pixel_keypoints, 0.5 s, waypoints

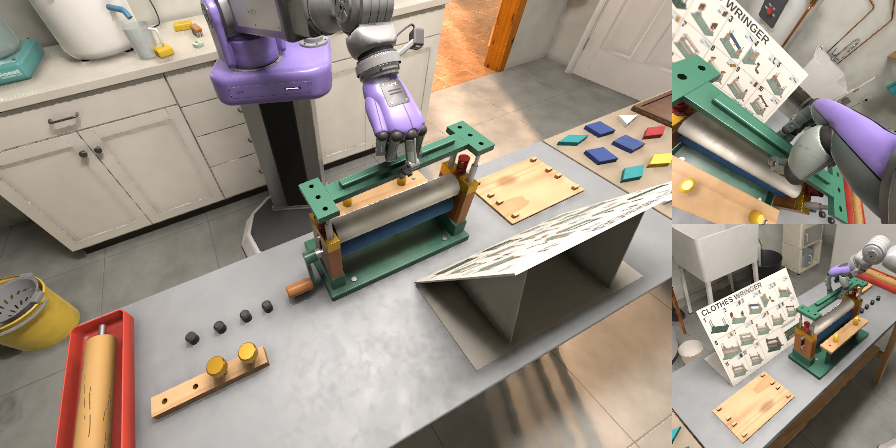R 106 -104 509, 5 65 76, 40 69 -61, 30, tips 15 25 122, 21 69 123, 7 70 123, -8 28 64, -17 31 56. Base. Camera 586, -7 -65 -76

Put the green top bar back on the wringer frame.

R573299503557398490567413507t505541479i499472491m499483493r500500499l501500502
